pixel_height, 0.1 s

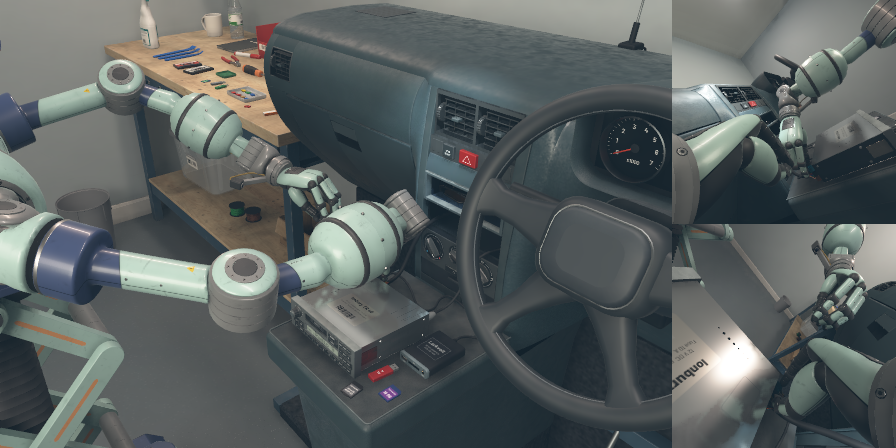R 66 670 1010, 19 96 20, -63 -3 77, 9, tips 15 30 124, 15 64 126, 6 44 74, -10 40 66. L -33 592 1081, 49 79 -36, -64 61 46, 0, tips 14 -43 123, 21 -51 126, 4 -49 124, -12 -51 122. Camera 713, -1 49 87, 100 2 0

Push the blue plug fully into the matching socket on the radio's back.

R376271043500500500495t500503500i501495500m500500499r500500500 Lt501495498i499506498m500501499r500500500
